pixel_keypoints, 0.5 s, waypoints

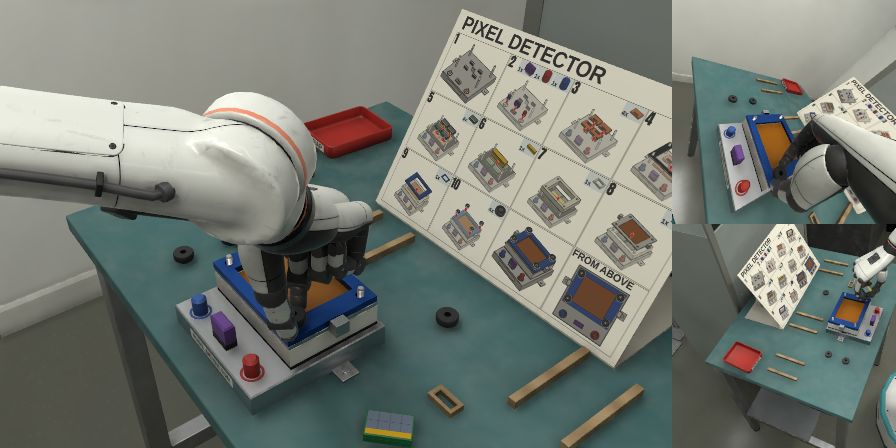R -45 90 746, 3 81 59, 23 -58 78, 9, tips 21 46 176, 22 88 177, 9 63 89, -15 61 79, -32 59 72. Base. Camera 611, -2 -81 -59

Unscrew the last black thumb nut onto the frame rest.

R450488502460635507454617497t500510498i501492498m501500501r500500500l501500500 B500500500
